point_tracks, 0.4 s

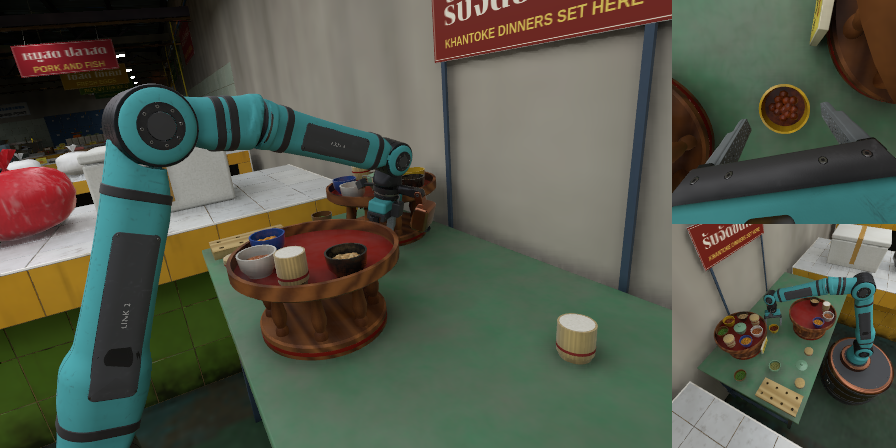R 122 40 1070, -5 91 41, 51 -33 79, 98. Base. Camera 465, -13 -94 -31
0: (385.2, 195.7, 1.020)
1: (370.9, 246.2, 1.023)
2: (389.6, 230.1, 1.117)
base: (0.000, 0.000, 0.000)

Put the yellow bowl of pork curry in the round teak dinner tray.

0: (384.2, 205.3, 1.031)
1: (370.0, 255.3, 1.034)
2: (388.6, 238.6, 1.127)
